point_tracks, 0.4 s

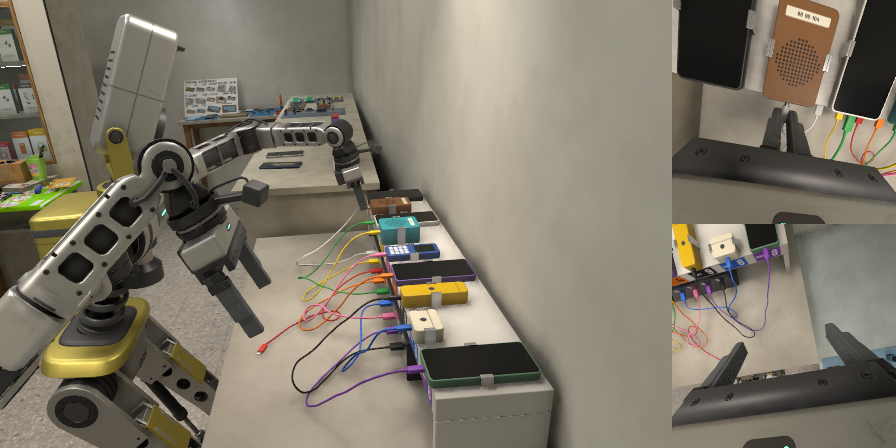R -104 101 644, 47 81 35, 5 37 -93, 110. L 74 -54 1348, 32 88 36, 5 36 -93, 9. Base. Camera 610, -6 -93 -37
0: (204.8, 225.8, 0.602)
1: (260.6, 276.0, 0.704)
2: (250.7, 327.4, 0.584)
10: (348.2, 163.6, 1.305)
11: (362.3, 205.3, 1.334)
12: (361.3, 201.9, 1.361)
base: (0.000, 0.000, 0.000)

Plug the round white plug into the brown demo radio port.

0: (205.5, 225.9, 0.602)
1: (261.1, 276.1, 0.704)
2: (251.3, 327.7, 0.584)
10: (350.5, 163.9, 1.305)
11: (364.8, 205.0, 1.339)
12: (364.1, 202.6, 1.357)
